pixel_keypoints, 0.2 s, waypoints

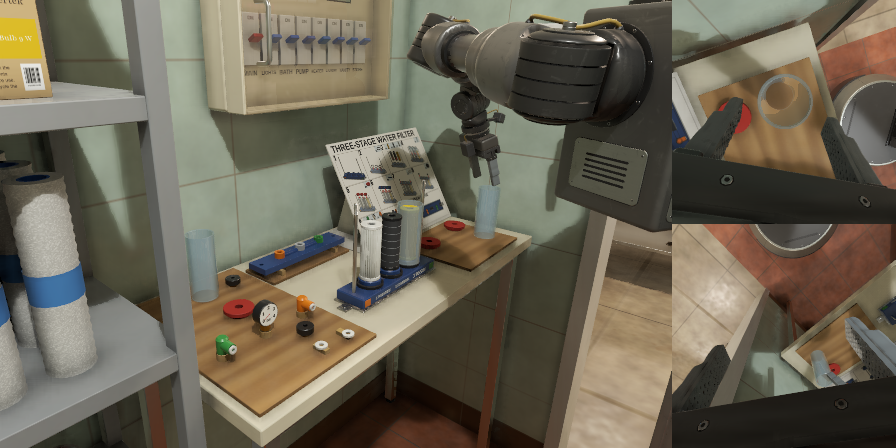R 576 -268 930, -1 94 34, -95 10 -30, 110. L 400 -126 1279, 31 85 42, 29 33 -90, 76. Base. Camera 481, 1 -94 -34

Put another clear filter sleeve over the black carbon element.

R808193500 L641380508660448508640434508 B500500500
